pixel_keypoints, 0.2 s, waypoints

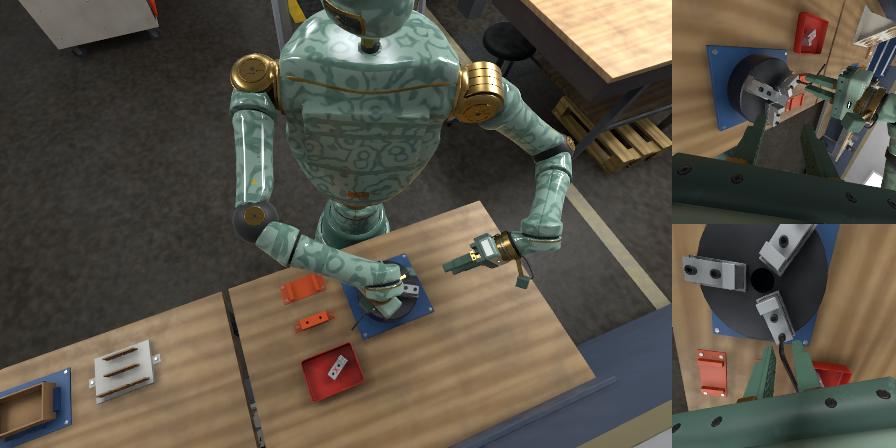R 99 212 892, 1 45 89, 67 66 -33, 21. L 290 110 843, -75 43 51, -64 -22 -74, 42. Base. Camera 1029, -1 -45 -89

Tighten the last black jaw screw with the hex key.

R542599482 B500500500
